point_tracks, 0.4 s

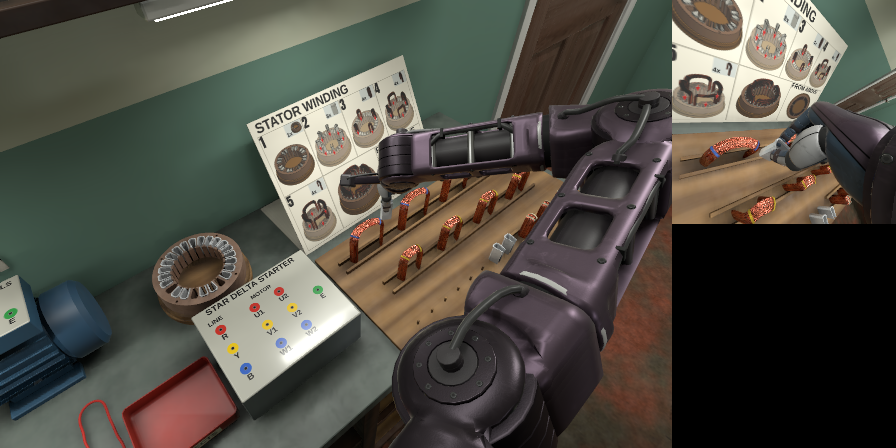R 95 -41 729, 4 67 74, 9 -74 67, 2, tips 13 29 105, 14 48 106, 5 38 56, -9 34 50, -18 34 45. Base. Camera 674, -4 -67 -74
0: (389.3, 149.8, 0.641)
1: (385.5, 205.5, 0.722)
2: (385.6, 197.5, 0.736)
3: (0.013, 0.029, 0.105)
4: (0.014, 0.048, 0.106)
5: (0.005, 0.038, 0.056)
6: (-0.009, 0.034, 0.050)
7: (-0.018, 0.034, 0.045)
base: (0.000, 0.000, 0.000)

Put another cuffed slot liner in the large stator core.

0: (342.3, 155.8, 0.638)
1: (345.1, 210.7, 0.720)
2: (343.4, 203.3, 0.733)
3: (0.014, 0.037, 0.102)
4: (0.015, 0.039, 0.103)
6: (-0.009, 0.035, 0.050)
